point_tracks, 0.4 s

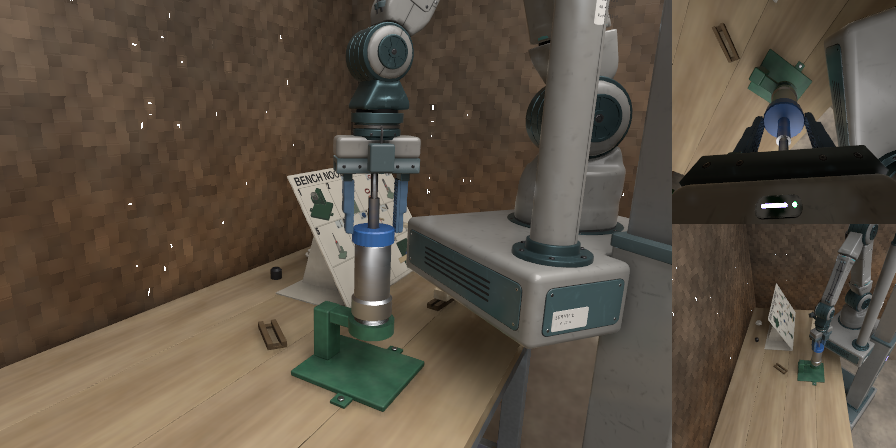R 53 -1 637, -1 97 24, 99 -2 11, 58. Base. Camera 390, 0 -97 -24
0: (375.4, 135.7, 0.608)
1: (344.9, 223.1, 0.633)
2: (399.8, 222.2, 0.641)
base: (0.000, 0.000, 0.000)

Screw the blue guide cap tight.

0: (375.0, 135.9, 0.607)
1: (341.7, 220.5, 0.650)
2: (406.0, 225.5, 0.622)
